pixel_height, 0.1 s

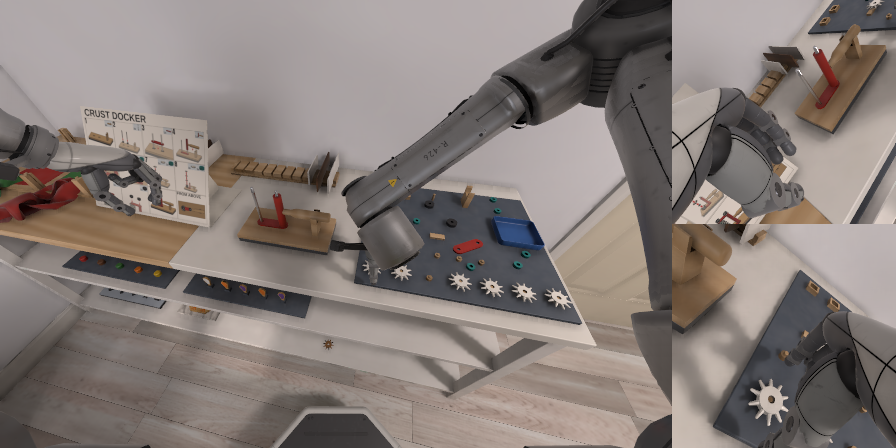R 93 482 344, 0 100 0, 23 0 97, 59, tips 10 -1 134, 16 102 137, 6 47 80, -11 44 71. L -403 327 377, 0 100 0, -63 0 -78, 30, tips 15 -28 135, 26 -74 136, 7 -74 135, -11 -44 71. Base. Head 0 46. Camera 531, 0 72 70, 100 0 0

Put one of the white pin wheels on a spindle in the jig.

R372262037500502500491t501510500i500497499m500500500r500500500 L140202203500500500499t500500500r500500500 B500500500 E500500
